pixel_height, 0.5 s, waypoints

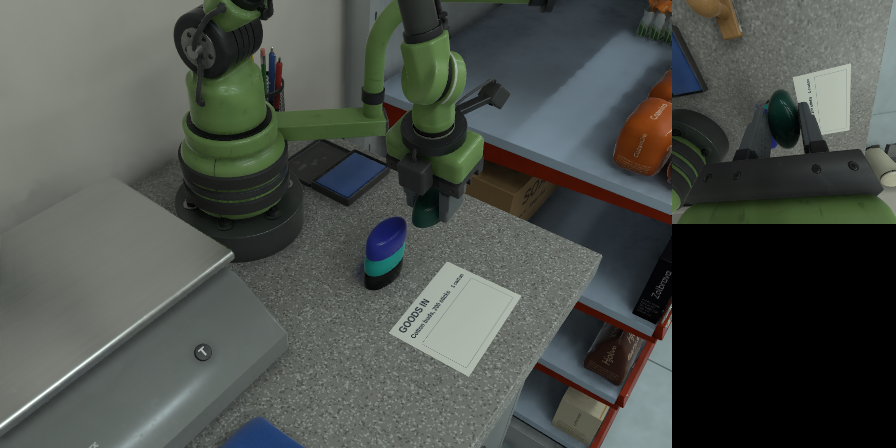R 120 460 569, 14 98 16, 78 0 -63, 35. Camera 578, 0 66 75, 100 0 0

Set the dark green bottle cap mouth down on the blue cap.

R389200121500500501491
